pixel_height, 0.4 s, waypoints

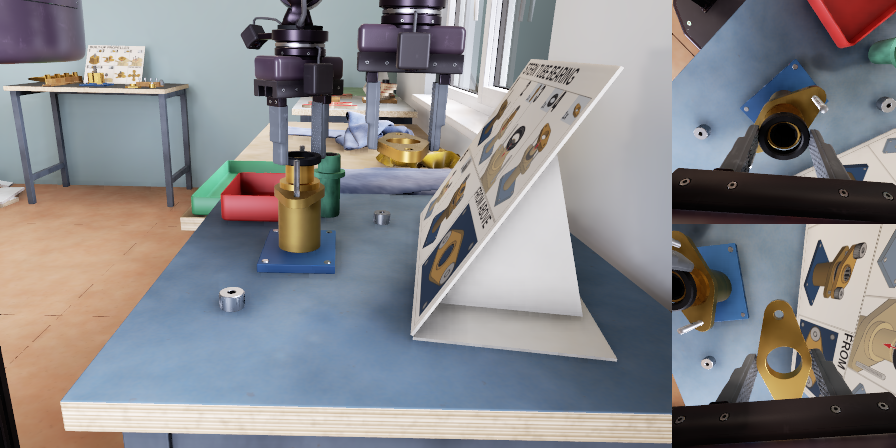R 79 95 607, -1 100 0, 100 1 -1, 59. L -45 130 697, 0 100 0, 71 0 70, 55. Base. Camera 273, 1 31 95, 100 -2 0

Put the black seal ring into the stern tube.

R402137179500500500490 L299159133500500500496 B500500500
